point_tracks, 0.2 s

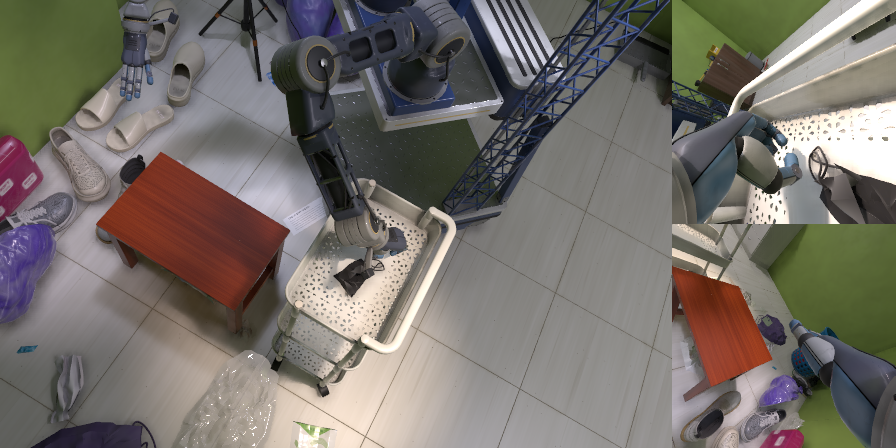R -496 -376 1424, -15 50 85, -6 86 -51, 27, tips 47 87 62, 22 122 80, 4 131 84, -14 119 85. L 116 72 1304, -16 40 90, -95 19 -25, 7, tips 14 -26 91, 15 -53 91, 6 -37 62, -8 -34 56. Camera 1842, 16 -40 -90
0: (134.2, 39.7, 1.322)
1: (143.8, 69.7, 1.436)
2: (139.4, 82.9, 1.412)
3: (0.047, 0.087, 0.062)
4: (0.022, 0.122, 0.080)
5: (0.004, 0.131, 0.084)
6: (-0.014, 0.119, 0.085)
10: (398.0, 234.1, 1.196)
11: (379.3, 254.9, 1.301)
12: (389.9, 252.6, 1.307)
13: (0.014, -0.026, 0.091)
14: (0.015, -0.053, 0.091)
15: (0.006, -0.037, 0.062)
16: (-0.008, -0.034, 0.056)

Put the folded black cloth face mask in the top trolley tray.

0: (134.3, 39.7, 1.322)
1: (143.8, 69.8, 1.436)
2: (139.4, 82.9, 1.412)
5: (0.004, 0.130, 0.085)
6: (-0.015, 0.121, 0.082)
10: (395.3, 229.0, 1.179)
11: (376.5, 250.2, 1.284)
12: (387.4, 248.5, 1.290)
13: (0.015, -0.025, 0.091)
14: (0.015, -0.054, 0.091)
16: (-0.008, -0.034, 0.055)
